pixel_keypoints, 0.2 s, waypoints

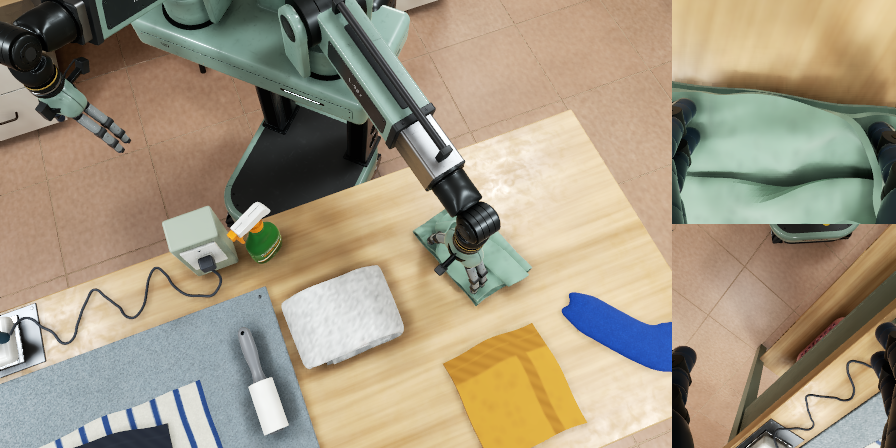R -489 -189 1006, 2 34 94, 91 38 -16, 126, tips 0 -75 146, 12 74 147, -12 74 147. L 265 87 1135, 4 36 93, -65 -69 30, 126, tips 0 72 146, 12 -71 148, -12 -71 147. Camera 2008, -2 -34 -94

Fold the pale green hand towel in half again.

R222305500 L648506467611499472661574468t500502500i500498499m500499500
